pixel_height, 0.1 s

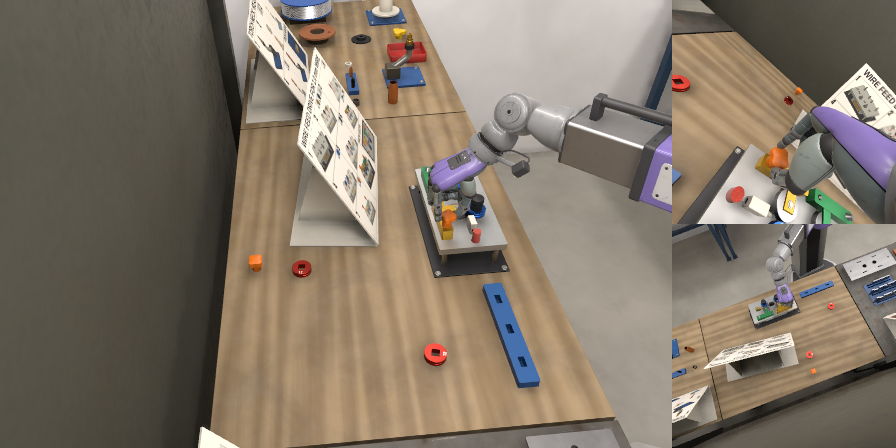R 183 711 814, 0 100 -1, -100 0 -8, 11, tips 11 24 123, 19 65 123, 7 35 80, -8 31 74, -18 32 64. Base. Camera 834, -3 67 75, 100 5 0

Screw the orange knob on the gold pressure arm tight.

R446213123500500500489t506501500i497501500m500500499r500500500l500500500
